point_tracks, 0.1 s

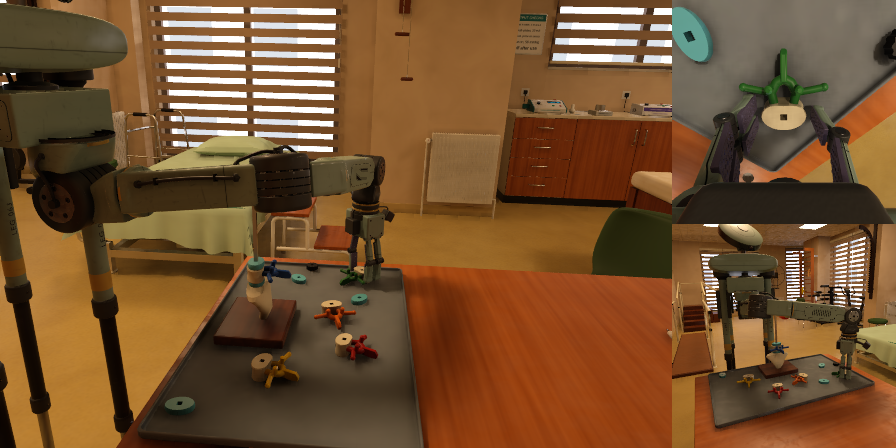R 64 110 1157, -3 95 32, -58 -27 77, 62. Base. Camera 501, 2 -95 -32
0: (363.8, 221.3, 1.119)
1: (372.2, 274.0, 1.126)
2: (351.3, 262.3, 1.189)
base: (0.000, 0.000, 0.000)

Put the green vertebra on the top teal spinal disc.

0: (363.8, 223.6, 1.122)
1: (372.2, 276.2, 1.128)
2: (351.4, 264.4, 1.191)
